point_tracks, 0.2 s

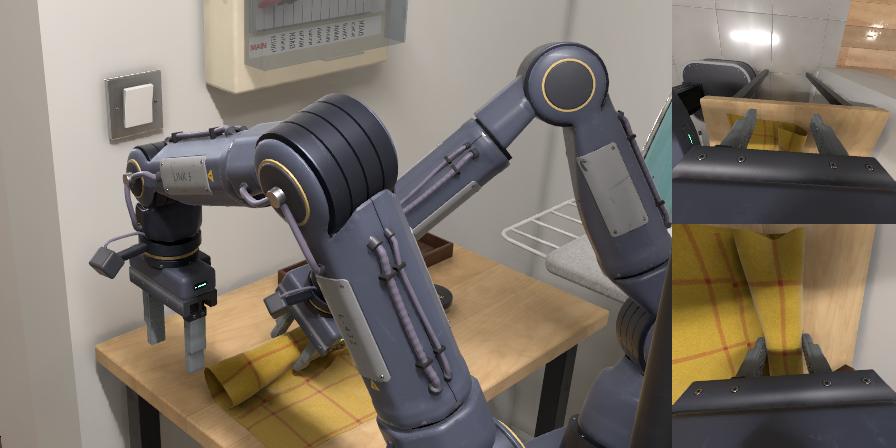R -63 170 1250, -39 61 69, -57 -75 34, 45. L -192 146 1072, -4 91 42, -69 -33 65, 70. Base. Camera 722, 4 -91 -42
0: (322.8, 297.5, 1.167)
1: (303.1, 364.0, 1.239)
2: (277.0, 326.8, 1.261)
10: (170.0, 255.8, 1.022)
11: (153.2, 330.5, 1.101)
12: (196.1, 361.8, 1.043)
base: (0.000, 0.000, 0.000)

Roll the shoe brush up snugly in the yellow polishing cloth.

0: (330.9, 309.1, 1.161)
1: (301.6, 364.0, 1.243)
2: (280.2, 327.0, 1.256)
10: (170.0, 255.8, 1.022)
11: (153.2, 330.5, 1.101)
12: (196.2, 361.8, 1.043)
